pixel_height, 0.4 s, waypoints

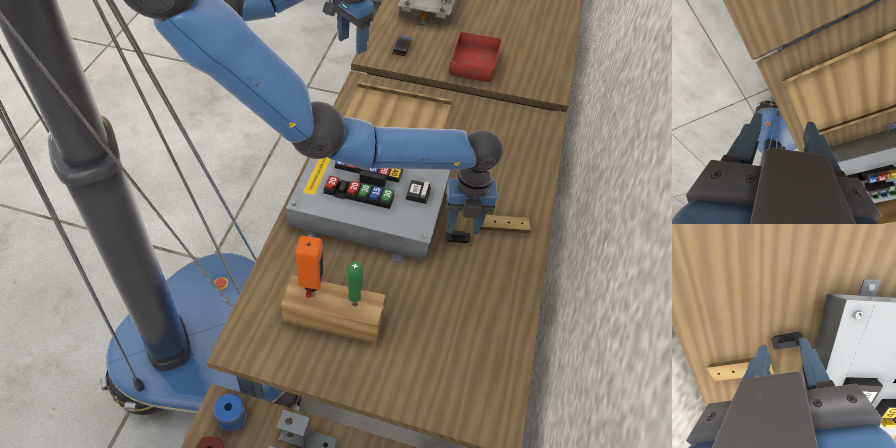R 274 1044 847, 0 100 0, -100 0 7, 44. L 42 936 1357, 0 100 0, 63 0 -78, 60. Base. Camera 1102, 0 78 63, 100 0 0

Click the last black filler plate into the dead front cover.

R461224051500500500500 L352040166500500499500 B500500500
